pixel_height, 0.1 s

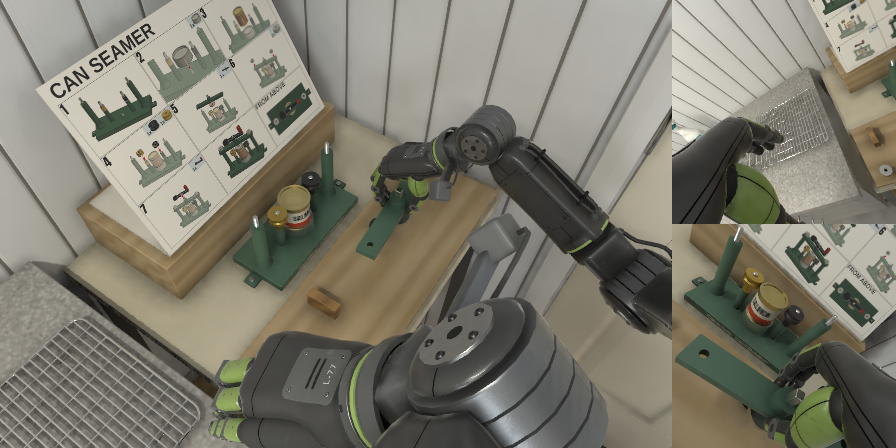R 100 723 582, -1 100 0, -87 -1 50, 28, tips 16 27 124, 23 70 125, 6 70 125, -10 41 57, -21 40 52. L -20 429 137, 0 100 0, 92 0 -39, 96, tips 15 12 123, 21 -106 124, 4 -106 125, -13 -107 122, -28 -104 102. Base. Camera 825, -1 80 60, 100 1 0

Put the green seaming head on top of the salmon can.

R370189129500502500485t503529489i498484496m500485495r500501499l500501499 L313411396 B500500500
